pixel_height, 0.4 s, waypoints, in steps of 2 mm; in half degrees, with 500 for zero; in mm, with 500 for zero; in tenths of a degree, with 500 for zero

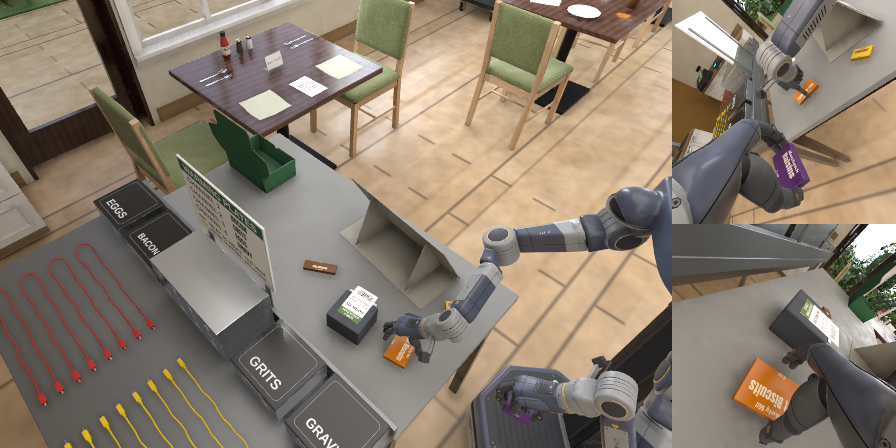R 199 1222 609, 1 100 1, -84 0 55, 93, tips 14 -7 124, 23 101 125, 6 101 125, -9 40 66, -21 39 60. L 425 1045 363, -10 98 -14, 81 0 -58, 57, tips 16 -10 124, 23 -83 125, 7 -82 125, -10 -43 56, -22 -42 51. Base. Camera 2035, 0 75 67, 100 0 0

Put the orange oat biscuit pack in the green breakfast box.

R401347396500501501476t501513500i500486500m500488500r500500500l500500500 L518406495500500500485t501480498i500509499m499510498r500500500l500500500 B500500500
